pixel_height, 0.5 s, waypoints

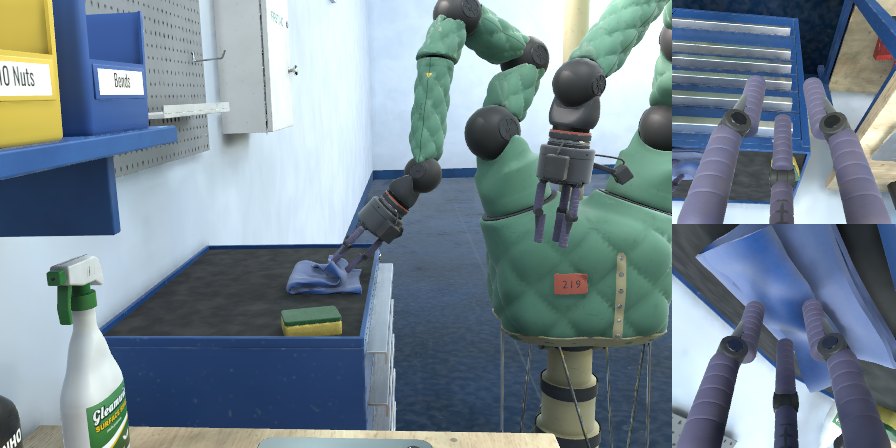R 0 338 1345, -69 72 5, 71 70 -9, 33. L 345 237 1051, -13 99 2, 44 7 -90, 32. Camera 388, -1 19 98, 100 4 0

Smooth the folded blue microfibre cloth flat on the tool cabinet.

R343242097488513484530 L553235151
